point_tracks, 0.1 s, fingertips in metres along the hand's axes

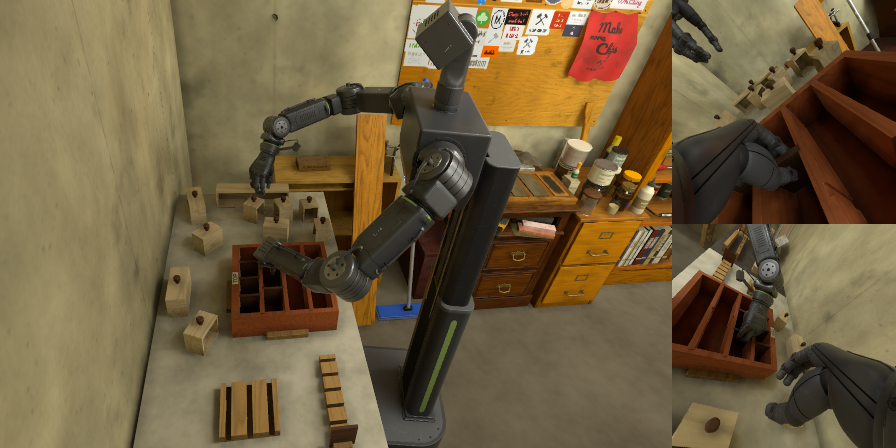R -231 -114 1488, -9 79 61, -38 53 -76, 30, tips 13 18 105, 20 61 105, 5 61 105, -8 34 55, -18 33 50. L -200 142 1430, -7 74 67, 23 66 -71, 3, tips 12 -31 105, 21 -46 106, 6 -48 105, -9 -36 47, -18 -35 43. Base. Camera 1068, 9 -79 -61
0: (263.8, 155.2, 1.415)
1: (267.7, 184.1, 1.507)
2: (260.0, 191.5, 1.469)
3 thumb: (0.013, 0.018, 0.105)
4 index: (0.020, 0.061, 0.105)
5 middle: (0.005, 0.061, 0.105)
6 ring: (-0.008, 0.034, 0.055)
7 little: (-0.018, 0.033, 0.050)
10: (270.0, 241.0, 1.350)
11: (271.4, 271.3, 1.422)
12: (270.4, 265.8, 1.438)
13 thumb: (0.012, -0.031, 0.105)
14 index: (0.021, -0.046, 0.106)
15 middle: (0.006, -0.048, 0.105)
16 ring: (-0.009, -0.036, 0.047)
17 little: (-0.018, -0.035, 0.043)
base: (0.000, 0.000, 0.000)

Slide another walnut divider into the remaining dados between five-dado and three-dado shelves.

0: (263.8, 155.2, 1.415)
1: (267.7, 184.1, 1.507)
2: (259.9, 191.5, 1.469)
3 thumb: (0.013, 0.017, 0.104)
5 middle: (0.006, 0.061, 0.105)
10: (270.1, 241.1, 1.351)
11: (271.3, 271.1, 1.424)
12: (270.5, 266.4, 1.438)
13 thumb: (0.014, -0.040, 0.102)
14 index: (0.020, -0.041, 0.104)
15 middle: (0.005, -0.044, 0.103)
